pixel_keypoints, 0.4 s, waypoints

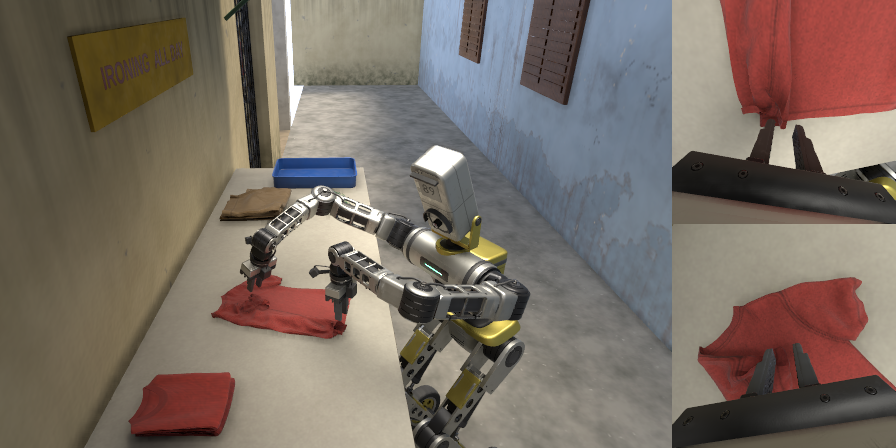R -271 204 1518, -25 74 63, 67 -33 66, 26. L 16 271 1387, 1 89 45, 49 -39 78, 26. Base. Camera 923, -1 -89 -45

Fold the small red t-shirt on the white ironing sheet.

R427527511416568511426561510 L504562489507606491503619487 B500500500
